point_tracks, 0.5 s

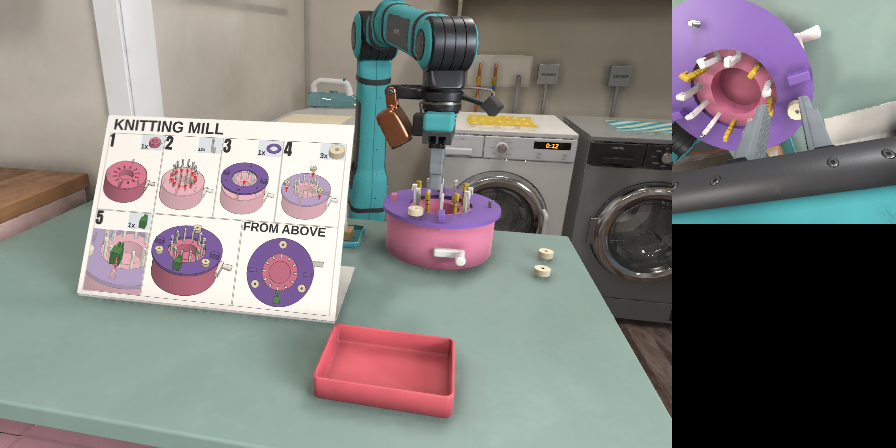R 176 -78 889, 0 94 35, -27 34 -90, 32. Camera 399, 1 -94 -35
0: (440.4, 109.2, 0.847)
1: (436.5, 175.0, 0.912)
2: (433.9, 182.6, 0.865)

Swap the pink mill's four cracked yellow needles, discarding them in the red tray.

0: (420.6, 118.6, 0.848)
1: (422.3, 184.0, 0.911)
2: (409.6, 191.0, 0.870)
